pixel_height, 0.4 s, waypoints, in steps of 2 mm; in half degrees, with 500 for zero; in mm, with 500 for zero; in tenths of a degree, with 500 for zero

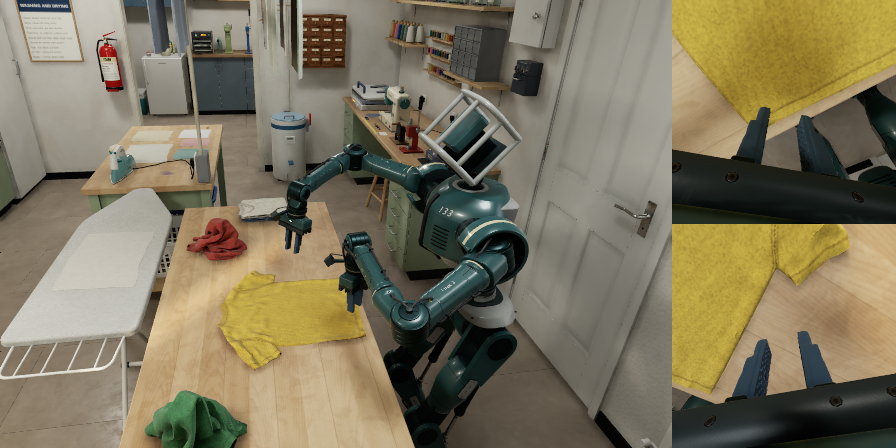R -132 801 1377, -12 99 -7, -78 -5 62, 30. L 76 833 1104, 0 100 0, 57 0 82, 30. Base. Camera 1790, 1 46 89, 100 -2 0

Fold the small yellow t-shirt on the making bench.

R263237497497503506500 L356300480 B500500500
